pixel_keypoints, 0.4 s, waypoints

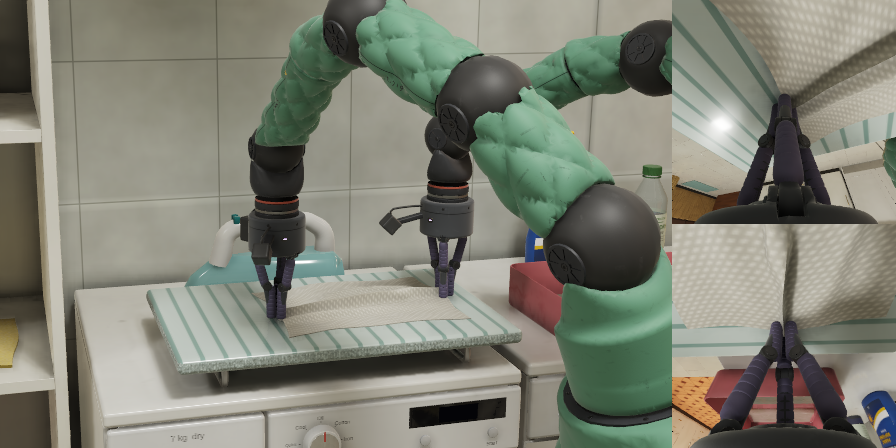R 170 102 1759, -1 97 24, -73 -17 66, 4. L -87 127 1649, -1 97 24, 95 -6 30, 4. Camera 592, 1 -97 -24

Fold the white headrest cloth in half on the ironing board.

R611455495614569495604565493 L441476495448595493436597494
